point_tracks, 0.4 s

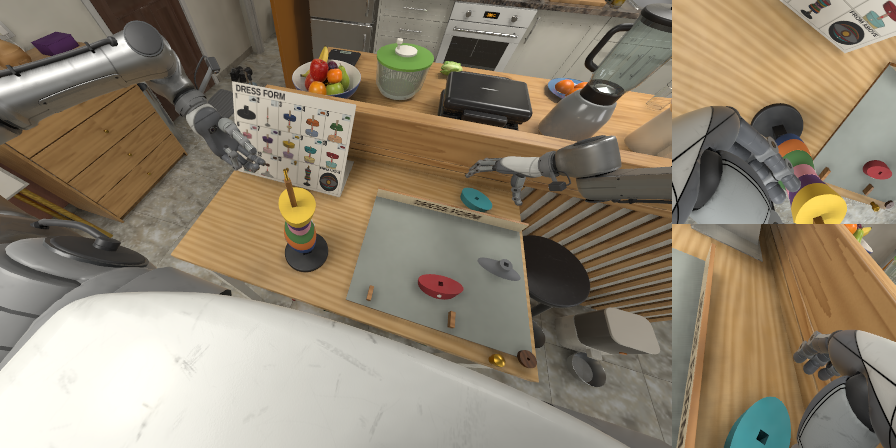R 496 -108 720, 0 52 85, -65 -64 40, 104, tips 6 -30 123, 25 133 121, 7 130 124, -11 131 120. L -181 -148 503, 78 58 -23, 6 -43 -90, 27, tips 14 -24 135, 25 -68 137, 7 -66 137, -11 -43 72. Base. Camera 655, 0 -51 -86
0: (515.5, 160.9, 0.618)
1: (508.5, 200.9, 0.696)
2: (472.6, 178.3, 0.745)
3: (0.006, -0.030, 0.123)
4: (0.025, 0.133, 0.121)
5: (0.007, 0.130, 0.124)
6: (-0.011, 0.131, 0.120)
10: (218.4, 130.6, 0.531)
11: (251.0, 149.1, 0.482)
12: (256.6, 163.7, 0.524)
13: (0.014, -0.024, 0.135)
14: (0.025, -0.068, 0.137)
15: (0.007, -0.066, 0.137)
16: (-0.011, -0.043, 0.072)
base: (0.000, 0.000, 0.000)

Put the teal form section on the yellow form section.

0: (514.1, 159.7, 0.622)
1: (507.3, 199.5, 0.700)
2: (471.8, 177.0, 0.749)
3: (0.007, -0.026, 0.126)
4: (0.025, 0.123, 0.128)
5: (0.007, 0.124, 0.129)
6: (-0.011, 0.124, 0.125)
10: (218.2, 130.9, 0.530)
11: (250.7, 149.3, 0.481)
12: (256.4, 164.0, 0.523)
14: (0.025, -0.067, 0.137)
15: (0.006, -0.066, 0.137)
